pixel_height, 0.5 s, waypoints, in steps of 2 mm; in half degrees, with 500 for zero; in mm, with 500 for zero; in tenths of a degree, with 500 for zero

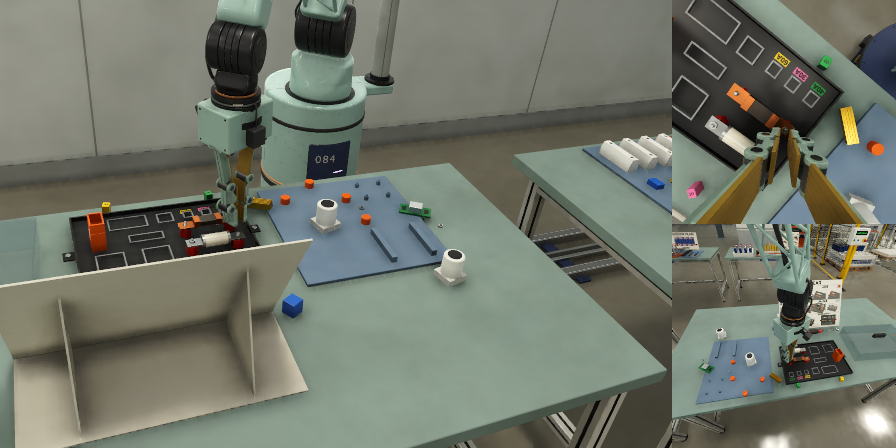R -129 761 1143, 1 100 0, 61 0 80, 13. Base. Camera 1617, 5 56 83, 100 -10 0

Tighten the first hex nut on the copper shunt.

R236209428500432500500 B500500500
